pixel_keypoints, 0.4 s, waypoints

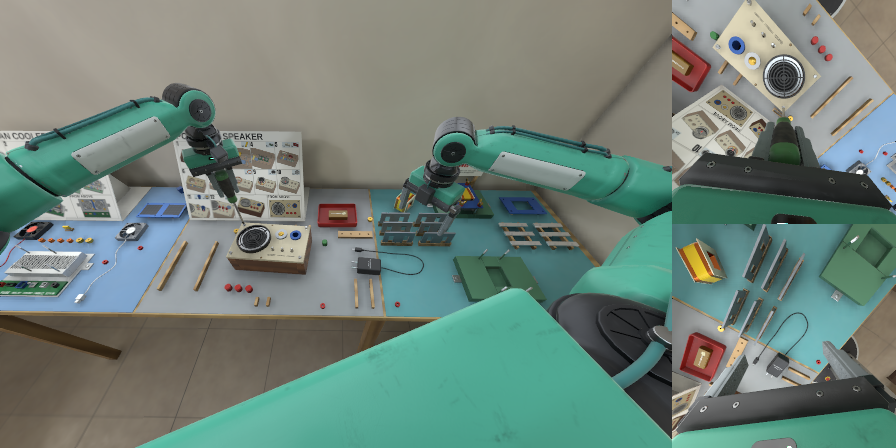R 222 -19 581, 0 66 76, 64 58 -50, 110. L -286 -91 595, 1 68 73, -87 37 -33, 29. Base. Head -20 49. Camera 610, 0 -66 -75

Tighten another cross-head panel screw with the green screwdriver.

R600432500 L368375461385444473392438465 B500500500 E500500
